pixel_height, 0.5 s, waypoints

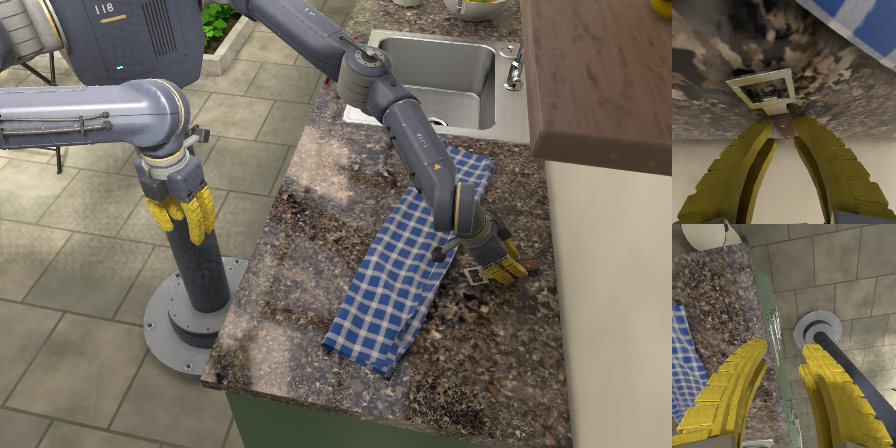R -256 655 603, 0 100 1, -89 -1 45, 43. L 352 820 645, 63 78 6, -9 0 100, 22. Camera 837, 0 73 68, 100 0 0

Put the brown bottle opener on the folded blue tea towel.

R186226183500500500499 L516251057500500500494
